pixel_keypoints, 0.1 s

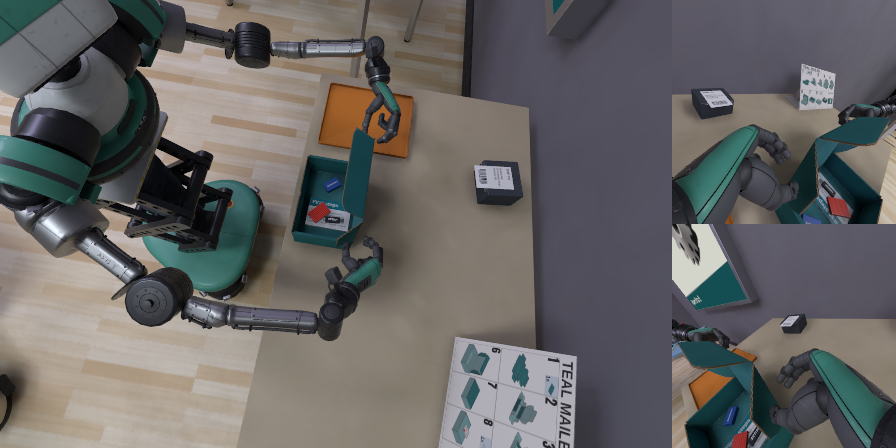R 52 50 827, -20 -59 78, 98 -17 12, 31, tips 15 24 125, 24 70 125, 6 70 126, -10 40 66, -21 39 60. L 103 -244 930, -45 85 28, -86 -50 11, 31, tips 15 -24 125, 23 -70 125, 6 -70 125, -10 -40 66, -21 -39 60. Base. Camera 1756, 5 -33 -94

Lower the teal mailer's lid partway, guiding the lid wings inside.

R535563514509518510529510511t500500500m500499500r500500500l500500500 L556316492526372491539383491m500501500r500500500l500500500 B500500500
